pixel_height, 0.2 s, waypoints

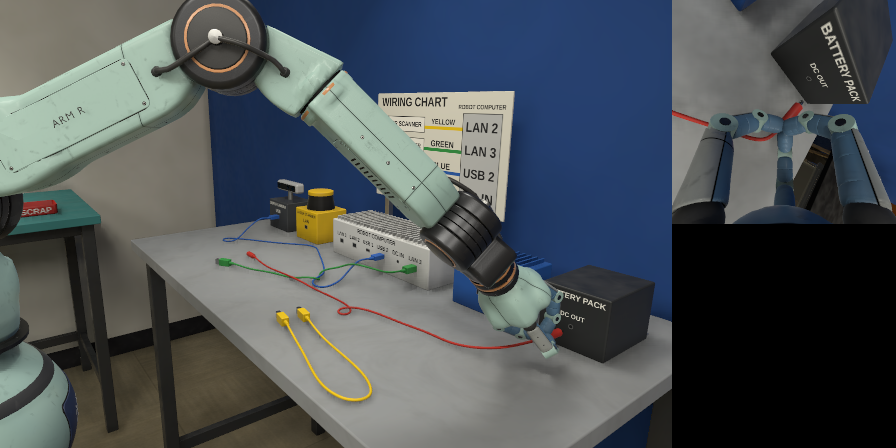R 305 335 665, 61 72 32, 71 -33 -62, 1, tips 0 -9 133, 5 3 131, -8 6 133. Base. Camera 381, 0 24 97, 100 0 0

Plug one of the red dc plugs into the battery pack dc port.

R546336042500499501499t500506496i495497496m507494494 B500500500
